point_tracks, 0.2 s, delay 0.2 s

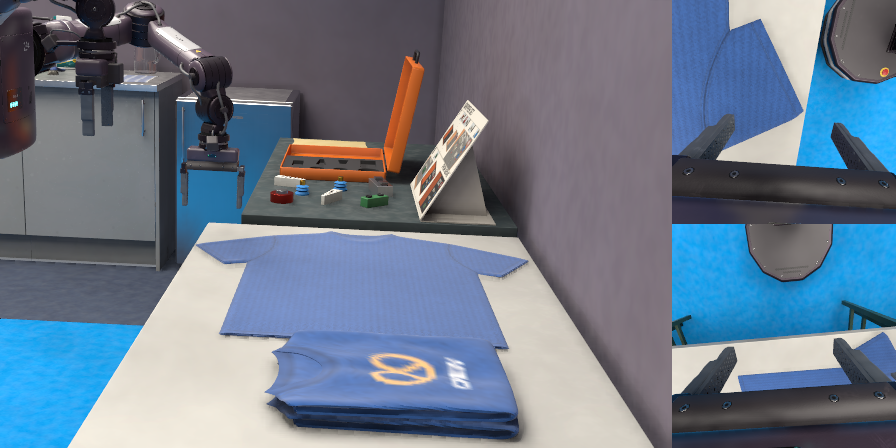R -439 -184 1660, -5 97 25, 3 -25 97, 110. L -277 -51 2014, -5 97 22, -100 -5 -2, 110. Base. Camera 1387, 4 -97 -26
0: (95.9, 57.4, 1.630)
1: (86.8, 128.5, 1.598)
2: (106.9, 118.3, 1.723)
10: (212.5, 147.2, 1.987)
11: (182.1, 198.9, 2.013)
12: (240.2, 201.9, 2.015)
base: (0.000, 0.000, 0.000)

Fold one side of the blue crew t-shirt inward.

0: (96.1, 57.2, 1.630)
1: (86.9, 128.3, 1.597)
2: (107.0, 118.2, 1.723)
10: (213.6, 146.2, 1.989)
11: (184.2, 197.6, 2.020)
12: (241.9, 200.3, 2.019)
